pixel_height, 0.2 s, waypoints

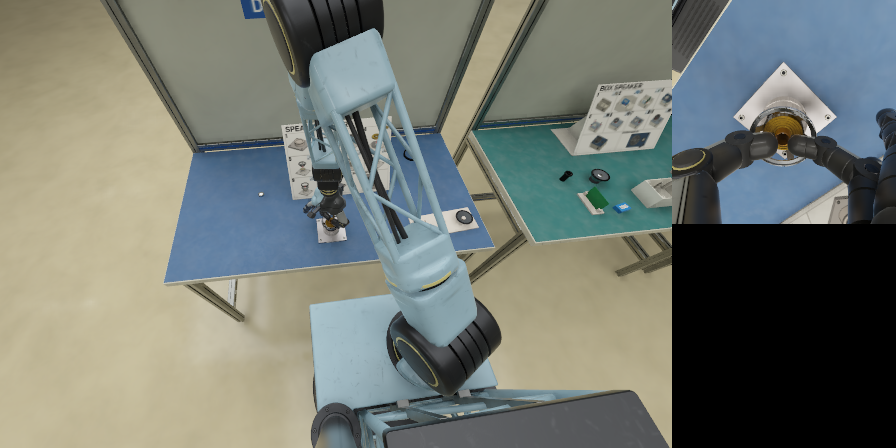R -18 846 537, 2 100 -2, -74 3 67, 9, tips 0 -18 158, 30 105 171, 0 14 161, -30 106 170. Base. Camera 916, 0 85 52, 100 0 0

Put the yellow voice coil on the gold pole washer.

R330219070500500500502t500499499i500500500m500501500r500500500 B500500500
